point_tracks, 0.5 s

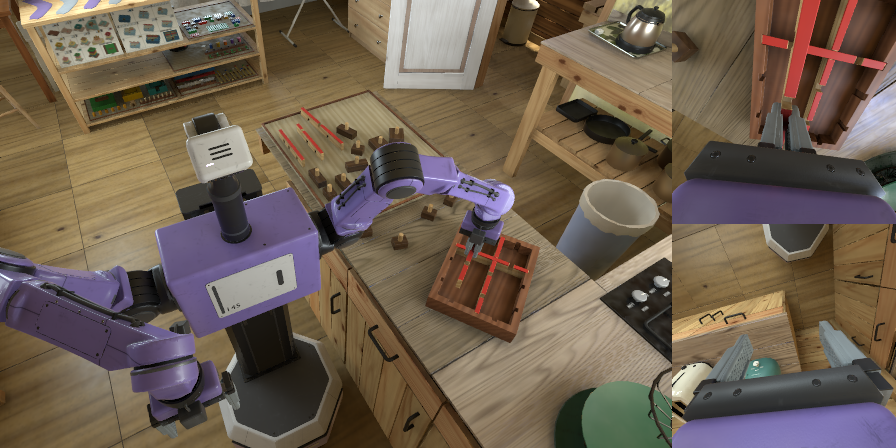R -221 315 695, 0 66 75, 90 -32 28, 94. L 378 73 1155, 1 66 75, 88 35 -31, 11. Base. Camera 1067, 0 -66 -75
0: (182.2, 385.6, 0.604)
1: (167.6, 427.7, 0.679)
2: (235.5, 397.0, 0.710)
10: (482.5, 220.6, 1.065)
11: (476.8, 251.4, 1.151)
12: (465.8, 247.3, 1.160)
base: (0.000, 0.000, 0.000)

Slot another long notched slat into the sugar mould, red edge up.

0: (182.3, 386.5, 0.604)
1: (167.7, 428.5, 0.678)
2: (235.7, 397.7, 0.710)
10: (479.6, 226.5, 1.080)
11: (472.1, 255.7, 1.167)
12: (465.1, 253.1, 1.174)
